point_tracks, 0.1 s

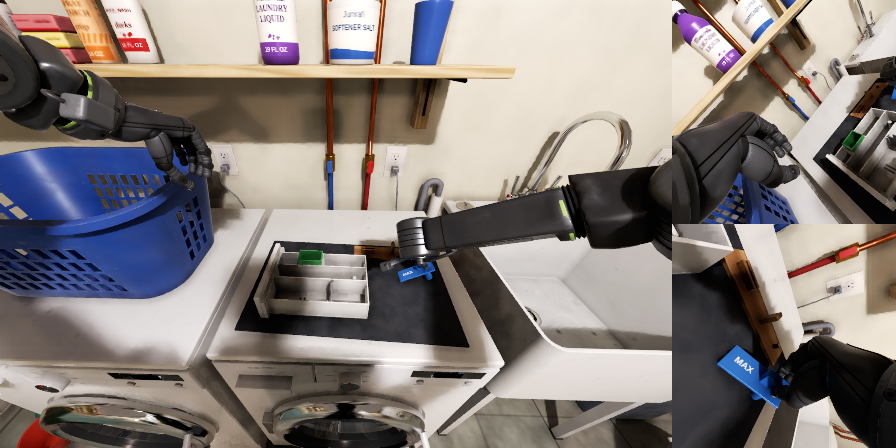R 224 98 574, 50 70 51, 2 -59 80, 6, tips 12 29 104, 17 47 106, 3 48 105, -11 41 103, -24 43 92. L -212 -72 340, 7 68 73, -32 71 -63, 18, tips 13 -24 105, 18 -55 105, 4 -55 105, -10 -55 102, -23 -57 91. Base. Camera 480, 0 -81 -59
0: (406.7, 229.1, 0.513)
1: (424.0, 265.1, 0.563)
2: (420.9, 257.6, 0.585)
3: (0.012, 0.029, 0.104)
4: (0.017, 0.047, 0.106)
5: (0.003, 0.048, 0.105)
6: (-0.011, 0.041, 0.103)
7: (-0.024, 0.043, 0.092)
10: (139.7, 86.6, 0.252)
11: (185.9, 183.2, 0.328)
12: (204.0, 168.7, 0.352)
13: (0.013, -0.024, 0.105)
14: (0.018, -0.055, 0.105)
15: (0.004, -0.055, 0.105)
16: (-0.010, -0.055, 0.102)
17: (-0.023, -0.057, 0.091)
base: (0.000, 0.000, 0.000)

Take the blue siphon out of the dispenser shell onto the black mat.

0: (406.5, 229.2, 0.513)
1: (423.7, 265.3, 0.564)
2: (420.6, 257.7, 0.585)
3: (0.013, 0.028, 0.104)
4: (0.018, 0.048, 0.106)
5: (0.002, 0.049, 0.105)
7: (-0.023, 0.043, 0.092)
10: (139.3, 86.4, 0.253)
11: (185.6, 182.9, 0.328)
12: (203.6, 168.5, 0.352)
15: (0.004, -0.056, 0.105)
